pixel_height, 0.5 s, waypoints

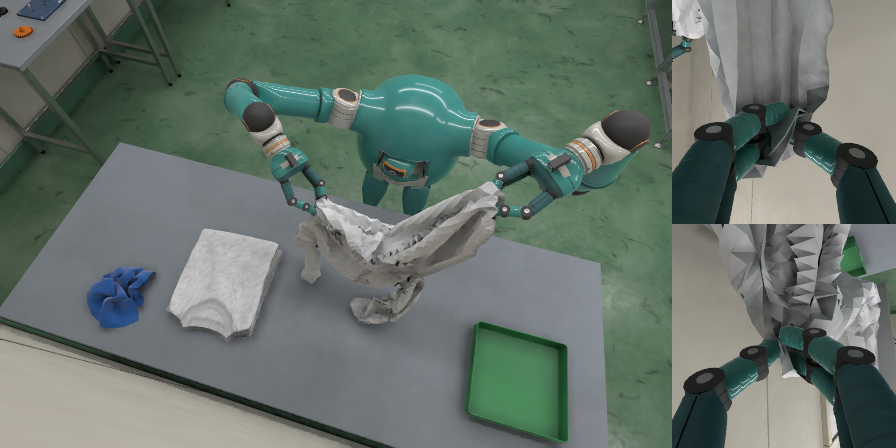R -43 758 453, 53 53 -66, 77 0 63, 0, tips 0 -11 147, 12 5 147, -12 8 148. L 281 566 338, -83 41 -37, 41 0 -91, 0, tips 0 5 146, 12 -4 147, -12 -5 147. Base. Camera 1218, 1 88 47, 100 -1 0

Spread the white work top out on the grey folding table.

R325216416502492501500t500502496i500503498m500501496 L477181709497499507500t500472482i500523487m500521488
